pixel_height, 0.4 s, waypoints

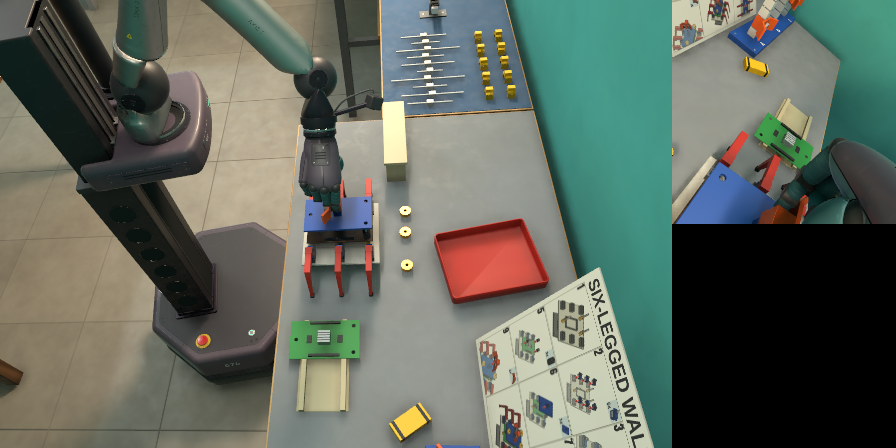R -95 811 630, 0 100 0, -3 0 -100, 7, tips 15 30 124, 16 60 126, 7 44 64, -10 41 57, -21 41 52. Base. Camera 972, -9 81 58, 99 12 0

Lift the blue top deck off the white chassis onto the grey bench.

R334185179499499500493t501512497i502487496m500501499r500503498l500500500 B500501500
